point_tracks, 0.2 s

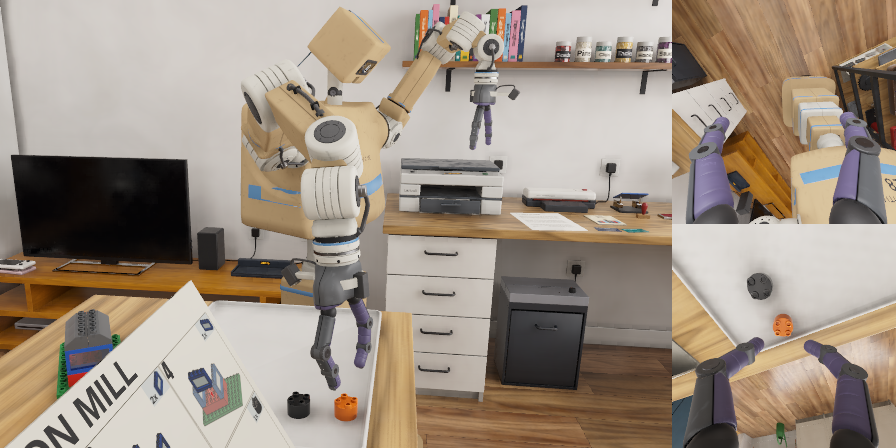R 15 191 731, 9 98 18, 55 -20 81, 47, tips 0 -32 146, 0 31 146. L 381 -215 1438, -1 97 24, -50 20 -84, 126, tips 0 75 146, 0 -74 147. Base. Camera 437, 1 -97 -24
0: (338.3, 280.0, 0.709)
1: (332.3, 377.1, 0.704)
2: (358.9, 356.4, 0.758)
3: (0.000, -0.032, 0.146)
4: (0.000, 0.031, 0.146)
10: (483.7, 94.2, 1.409)
11: (472.1, 143.3, 1.376)
12: (487.4, 139.1, 1.500)
13: (0.000, 0.075, 0.146)
14: (0.000, -0.074, 0.147)
base: (0.000, 0.000, 0.000)

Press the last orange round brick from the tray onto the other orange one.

0: (339.5, 286.7, 0.709)
1: (334.0, 384.0, 0.703)
2: (360.5, 363.1, 0.757)
10: (483.5, 94.0, 1.409)
11: (471.9, 143.2, 1.377)
12: (487.1, 139.0, 1.500)
